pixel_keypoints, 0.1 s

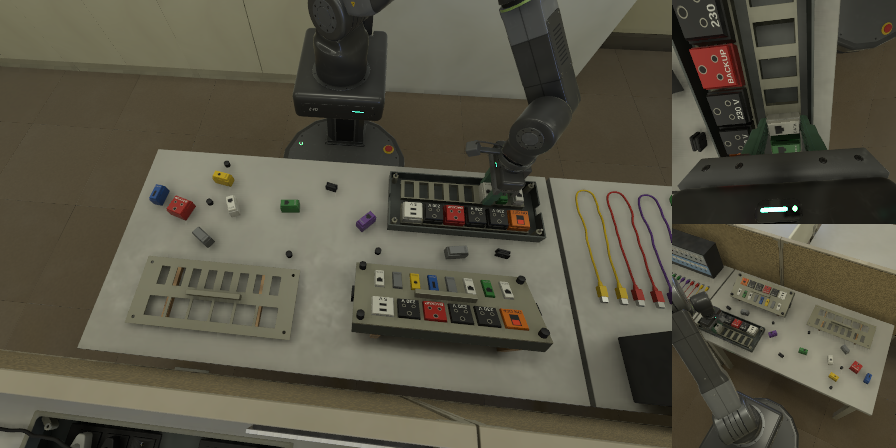R 366 -79 771, 2 42 91, 11 -90 42, 44. Base. Camera 1430, -2 -42 -91

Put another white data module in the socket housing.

R672408507649465509647438503 B500500500
